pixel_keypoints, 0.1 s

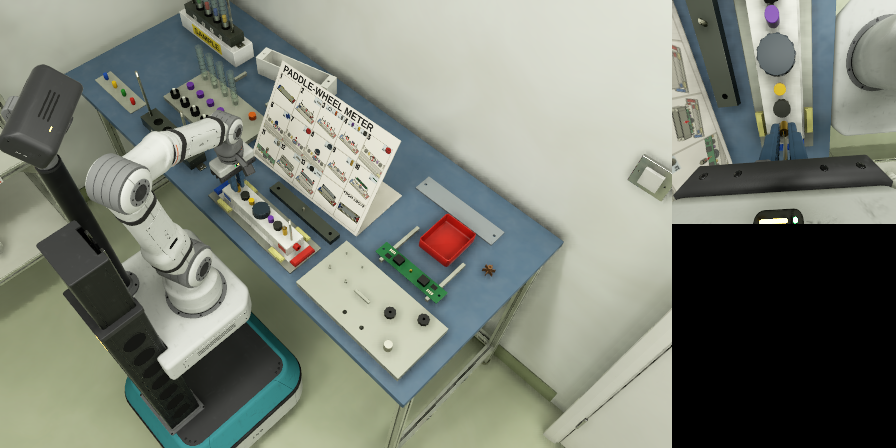R -267 -106 1640, 0 56 83, -73 57 -38, 11. Base. Camera 1356, 0 -56 -83

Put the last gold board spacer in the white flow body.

R395399503405437502399445503 B500500500
